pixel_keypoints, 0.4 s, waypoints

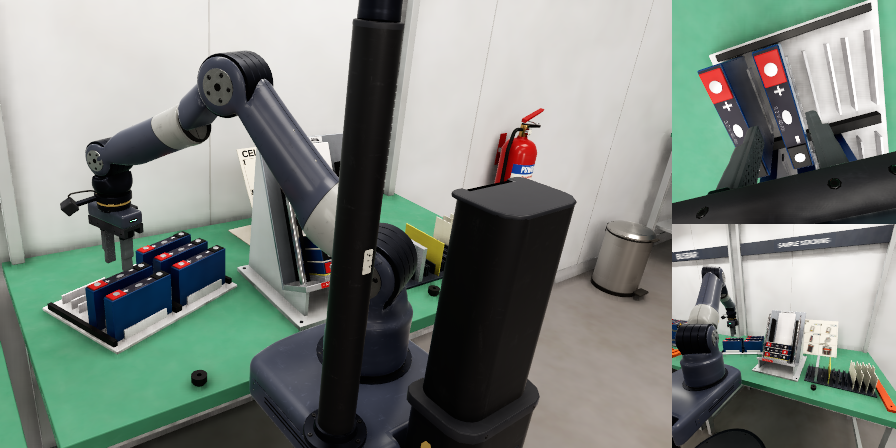R -451 75 1143, -8 92 39, -84 -28 47, 44. Base. Camera 704, 8 -91 -40

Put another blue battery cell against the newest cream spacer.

R281509523295593523276578522 B500500500
